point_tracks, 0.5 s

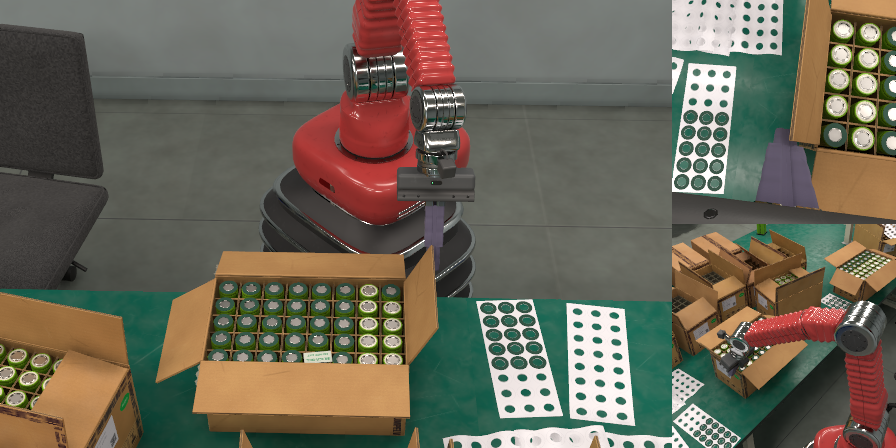R 168 66 1732, 0 94 33, -100 -1 4, 0. Camera 2176, 0 -75 -66
0: (434.0, 195.4, 1.692)
1: (437.6, 261.3, 1.732)
2: (426.0, 261.1, 1.733)

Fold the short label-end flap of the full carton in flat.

0: (386.5, 193.5, 1.679)
1: (390.9, 260.1, 1.718)
2: (379.3, 259.9, 1.719)
